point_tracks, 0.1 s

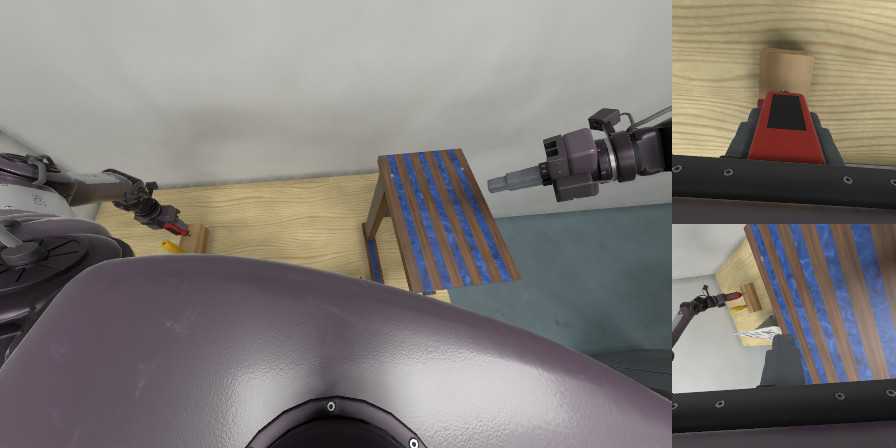R 296 -72 414, -68 15 71, 69 46 56, 0. L -592 12 832, 0 43 90, 100 -7 4, 42. Base. Camera 911, 0 -43 -90
0: (593.2, 162.1, 0.328)
1: (493.7, 181.1, 0.408)
2: (496.8, 187.2, 0.419)
10: (151.6, 210.8, 0.723)
11: (184.0, 225.5, 0.833)
12: (167.0, 226.7, 0.830)
base: (0.000, 0.000, 0.000)

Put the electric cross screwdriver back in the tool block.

0: (593.5, 162.2, 0.328)
1: (493.9, 181.2, 0.408)
2: (497.0, 187.3, 0.420)
10: (151.5, 210.6, 0.722)
11: (186.6, 225.4, 0.832)
12: (164.1, 226.9, 0.829)
